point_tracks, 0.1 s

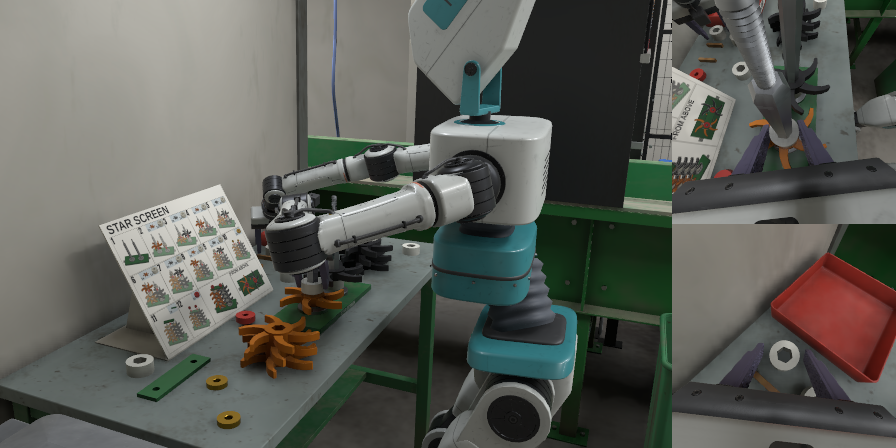R -186 70 1969, -8 63 77, 99 -3 13, 74. L -54 133 1527, 10 63 77, 99 5 -16, 50. Base. Camera 630, 1 -96 -27
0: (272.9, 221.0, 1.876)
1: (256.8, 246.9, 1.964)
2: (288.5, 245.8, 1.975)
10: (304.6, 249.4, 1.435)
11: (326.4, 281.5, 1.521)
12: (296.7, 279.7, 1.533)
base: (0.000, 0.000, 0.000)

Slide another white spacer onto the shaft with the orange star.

0: (272.9, 220.9, 1.877)
1: (256.8, 246.8, 1.964)
2: (288.5, 245.7, 1.975)
10: (304.6, 252.2, 1.437)
11: (324.0, 284.3, 1.524)
12: (298.4, 282.4, 1.534)
